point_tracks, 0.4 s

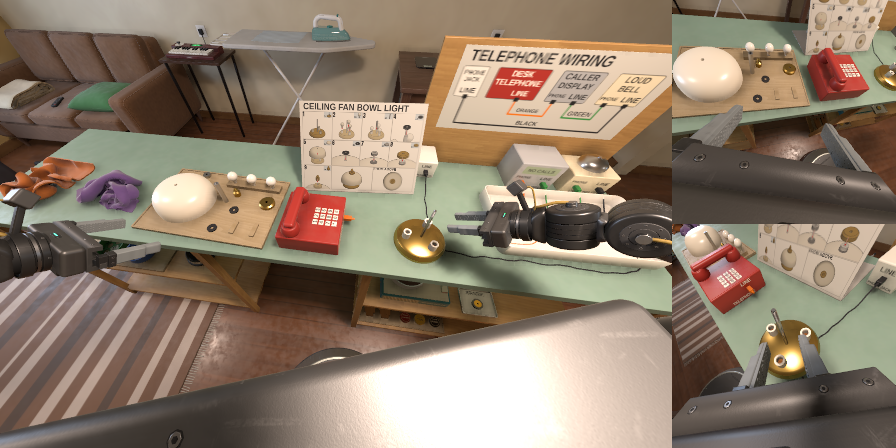R 316 -4 586, -61 -4 79, 63 -63 46, 40. L -418 24 465, 38 -16 91, 87 39 -29, 110. Base. Head -11 54. Camera 617, 0 -59 -81
0: (512.5, 223.2, 0.491)
1: (451.2, 228.8, 0.572)
2: (460.1, 214.5, 0.599)
10: (43.1, 249.7, 0.356)
11: (153.4, 247.9, 0.446)
12: (115.3, 222.2, 0.484)
base: (0.000, 0.000, 0.000)
head: (-0.184, 0.938)

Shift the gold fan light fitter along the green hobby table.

0: (483.7, 222.2, 0.528)
1: (429.9, 227.7, 0.609)
2: (439.1, 214.2, 0.636)
10: (43.4, 249.5, 0.356)
11: (153.6, 247.7, 0.447)
12: (115.5, 222.1, 0.485)
